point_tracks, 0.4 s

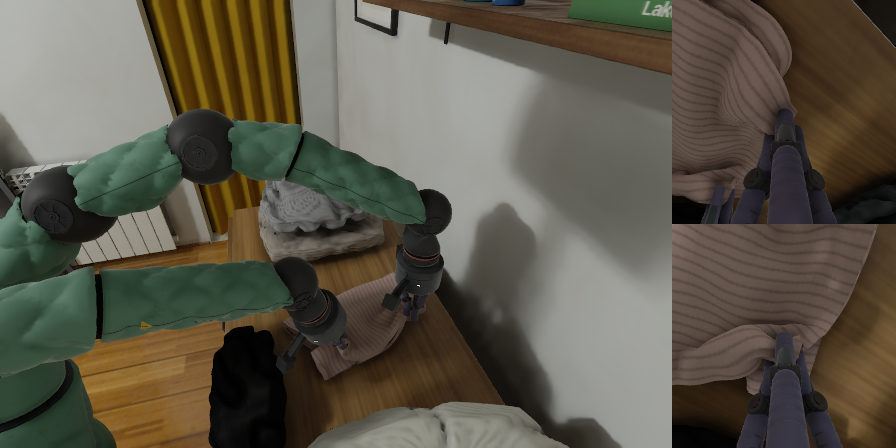R 7 229 691, 29 59 75, 94 -5 -32, 8. L 155 178 710, 3 81 59, 98 10 -19, 7. Camera 645, -3 -81 -59
0: (318.8, 315.3, 0.600)
1: (331.8, 338.6, 0.696)
2: (345.4, 339.3, 0.686)
10: (417.8, 267.5, 0.640)
11: (418.2, 311.6, 0.708)
12: (404.6, 309.6, 0.713)

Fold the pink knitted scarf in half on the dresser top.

0: (308.0, 306.6, 0.540)
1: (319.3, 325.8, 0.644)
2: (332.3, 327.2, 0.637)
10: (417.8, 265.3, 0.637)
11: (417.9, 309.8, 0.705)
12: (404.8, 307.9, 0.710)
